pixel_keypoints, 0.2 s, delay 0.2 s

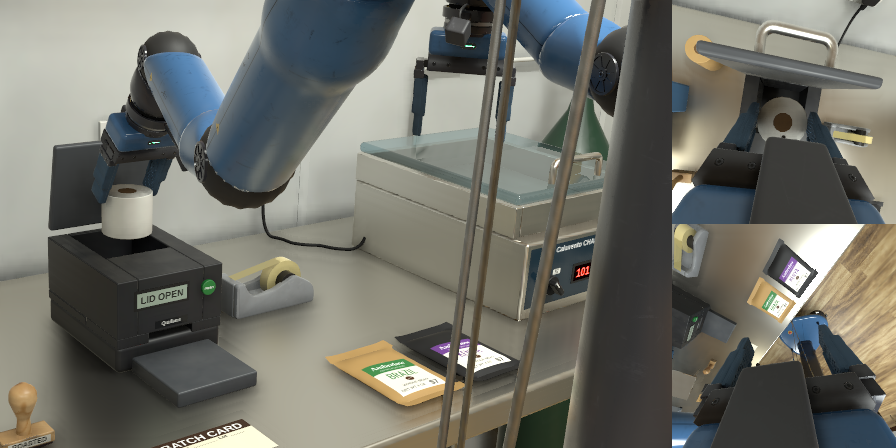R 157 -122 1301, -7 95 31, 99 9 -7, 94. L -292 -51 1421, -37 69 63, 77 -15 62, 68. Camera 620, 7 -95 -31

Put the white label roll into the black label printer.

R631215500 L309363507312452504262462509
